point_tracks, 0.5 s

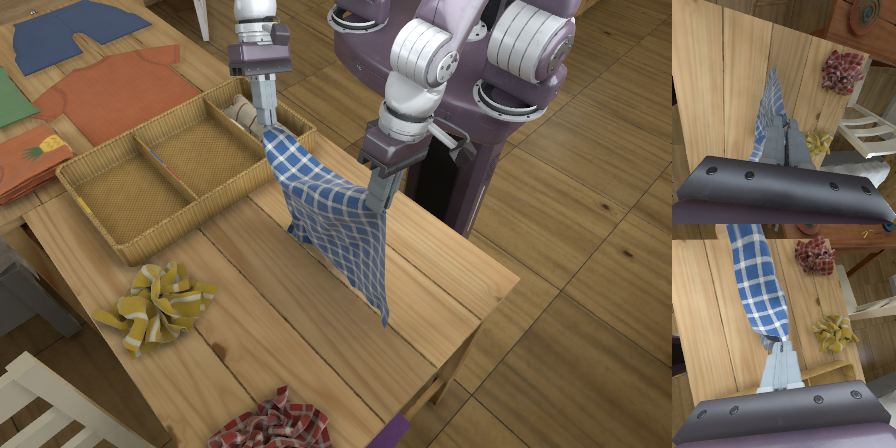R -122 -187 799, 6 93 37, -74 29 -61, 2. L 65 -35 680, -18 73 66, -70 38 -61, 8. Base. Camera 831, -1 -61 -79
0: (257.5, 43.0, 0.755)
1: (270.7, 115.4, 0.806)
2: (260.5, 117.3, 0.793)
10: (400.1, 129.9, 0.601)
11: (372.1, 202.6, 0.672)
12: (384.1, 196.1, 0.689)
base: (0.000, 0.000, 0.000)

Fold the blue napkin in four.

0: (261.8, 36.9, 0.757)
1: (274.9, 109.4, 0.809)
2: (265.6, 111.1, 0.797)
10: (409.0, 125.7, 0.603)
11: (380.8, 198.4, 0.674)
12: (391.3, 192.6, 0.690)
